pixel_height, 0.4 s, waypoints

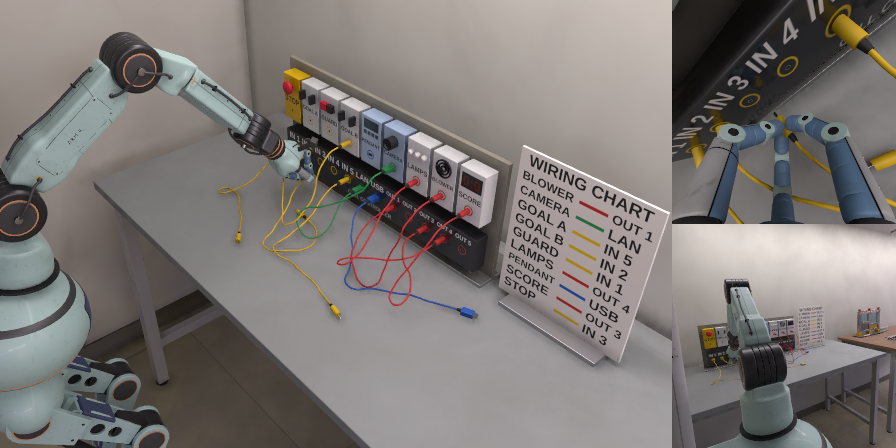R -80 987 1578, 50 76 41, -33 61 -72, 6, tips 0 -9 143, 12 3 145, -12 3 145. Base. Camera 1044, 0 59 81, 100 1 0

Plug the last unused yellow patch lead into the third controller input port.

R306172065497510489494t500502499i491498496m509498496 B500500500
